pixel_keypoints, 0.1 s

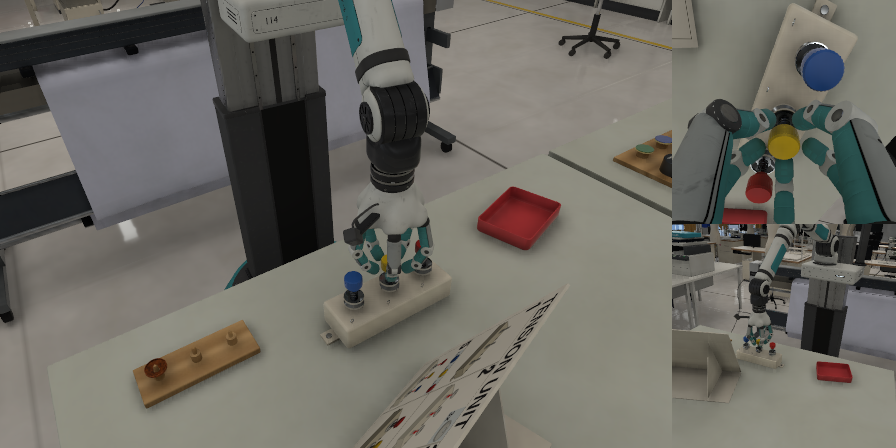R 84 59 772, 5 79 62, 0 -62 79, 35, tips 0 -25 147, 24 -8 146, 15 20 146, -15 21 146, -25 -8 146. Camera 628, -5 -79 -61

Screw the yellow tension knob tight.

R554461500555575497550536502t500500500i500499500m500500500r500500500l499500499
